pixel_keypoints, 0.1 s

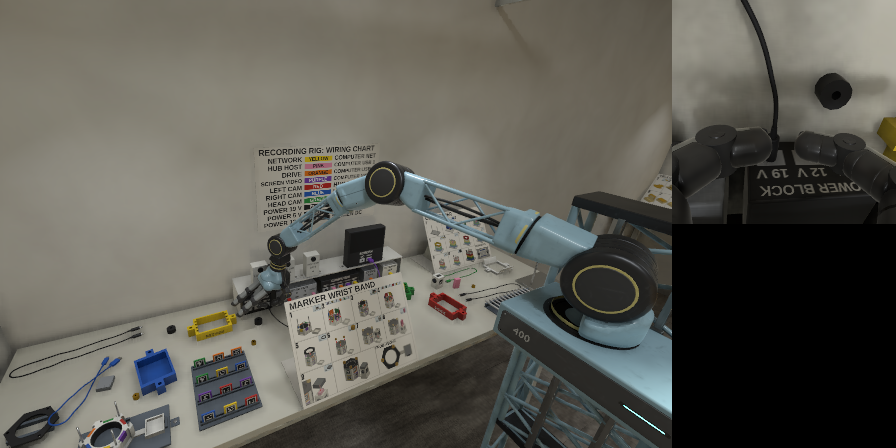R -260 317 1250, -26 89 38, -81 1 -58, 15, tips 0 -21 157, 30 124 157, 0 18 160, -30 125 157. Base. Camera 1636, 5 -92 -39

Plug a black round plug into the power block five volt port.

R440565490437604488431605493t500503500i500499501m500497498r500499501 B500500500
